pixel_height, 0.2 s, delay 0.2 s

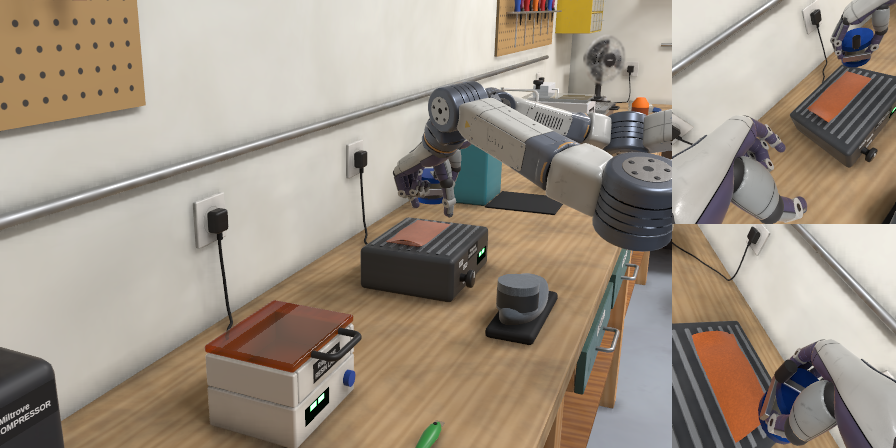R 208 375 1545, -17 98 -3, -98 -17 -12, 42, tips 15 21 124, 19 79 126, 5 75 124, -12 77 121, -28 79 109. L 162 329 1227, 18 97 16, 66 0 -75, 40, tips 15 -9 125, 15 -85 126, 6 -43 74, -10 -40 66, -21 -39 60. Base. Camera 555, 0 28 96, 100 1 0

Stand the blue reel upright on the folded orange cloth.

R420204157500500500465t501526493i501486498m499490498r500495500l500498500 L430204226500500500500t500500500i500500500m500500500r500500499l499500499 B500500500
